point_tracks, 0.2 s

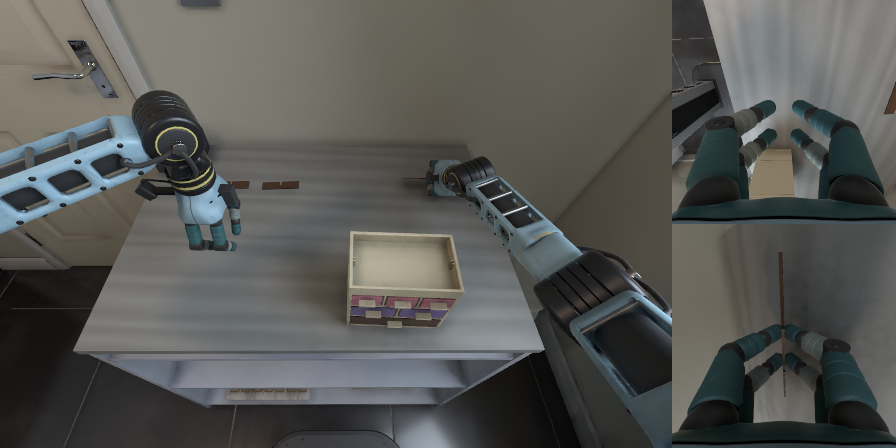R 265 -120 844, 0 -13 99, 0 99 13, 0, tips 19 -7 130, 19 6 130, -19 7 131, -19 -7 131. L -195 21 552, 0 60 80, 4 -80 60, 16, tips 19 16 131, 19 -16 131, -19 -16 131, -19 16 131. Base. Head 0 53. Camera 630, 0 -60 -80
0: (451.8, 177.0, 0.725)
1: (435.5, 173.7, 0.843)
2: (435.1, 181.3, 0.846)
3: (0.019, -0.007, 0.130)
4: (0.019, 0.006, 0.130)
5: (-0.019, 0.007, 0.131)
6: (-0.019, -0.007, 0.131)
10: (197.8, 187.0, 0.456)
11: (224.5, 226.6, 0.562)
12: (219.2, 243.8, 0.541)
13: (0.019, 0.016, 0.131)
14: (0.019, -0.016, 0.131)
15: (-0.019, -0.016, 0.131)
16: (-0.019, 0.016, 0.131)
base: (0.000, 0.000, 0.000)
head: (-0.001, 0.920)

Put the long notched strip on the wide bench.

0: (453.1, 176.8, 0.717)
1: (436.4, 173.4, 0.835)
2: (436.1, 181.1, 0.837)
3: (0.019, -0.009, 0.130)
4: (0.019, 0.008, 0.130)
5: (-0.019, 0.009, 0.131)
6: (-0.019, -0.009, 0.131)
10: (197.9, 187.0, 0.456)
11: (224.6, 226.5, 0.562)
12: (219.2, 244.0, 0.541)
15: (-0.019, -0.016, 0.132)
